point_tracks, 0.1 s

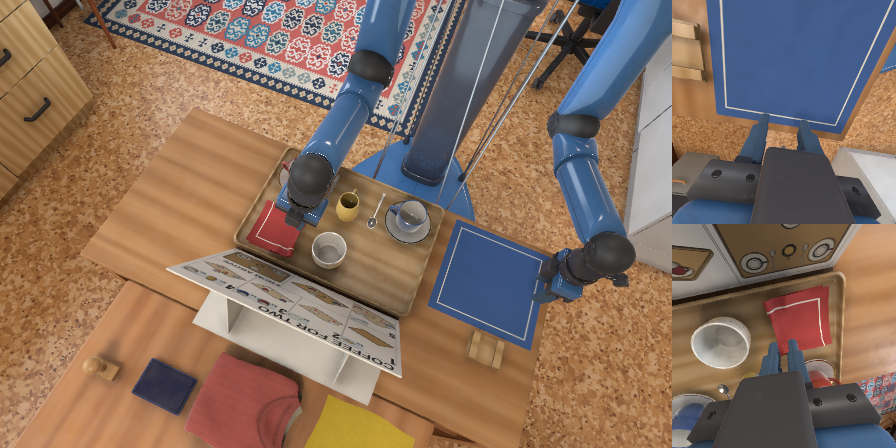R -89 -6 914, -21 35 91, -89 -45 -3, 14. L 464 145 916, -7 42 91, 40 -82 41, 42. Base. Camera 926, 7 -42 -91
0: (302.4, 198.5, 0.805)
1: (302.1, 223.6, 0.915)
2: (288.5, 216.8, 0.914)
10: (572.5, 270.7, 0.807)
11: (543.1, 275.2, 0.929)
12: (537.8, 299.5, 0.903)
base: (0.000, 0.000, 0.000)

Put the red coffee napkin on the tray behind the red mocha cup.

0: (298.8, 192.8, 0.795)
1: (301.0, 219.8, 0.904)
2: (287.2, 213.2, 0.904)
10: (572.4, 270.6, 0.807)
11: (543.0, 275.1, 0.929)
12: (537.7, 299.5, 0.903)
